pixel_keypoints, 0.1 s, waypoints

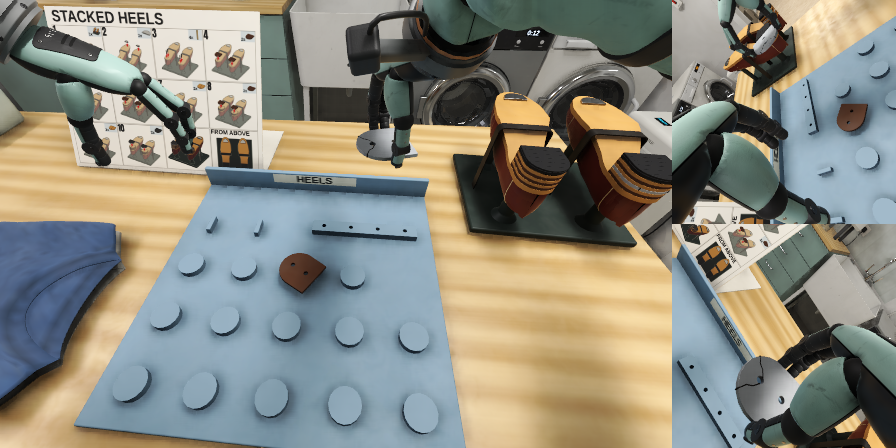R 57 -95 332, 0 67 74, -21 -73 66, 55, tips 13 5 104, 17 73 105, 4 73 105. L -206 -81 318, 0 67 74, -95 23 -22, 70, tips 13 2 105, 18 -81 105, 4 -81 105. Base. Head 0 29. Camera 400, 0 -67 -74

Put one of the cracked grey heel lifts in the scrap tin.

R567182503558395518541352489t500502500i500497500m500499500 L236190509265398508351376504t500500500i500500500m500500500 B499653526 E497500
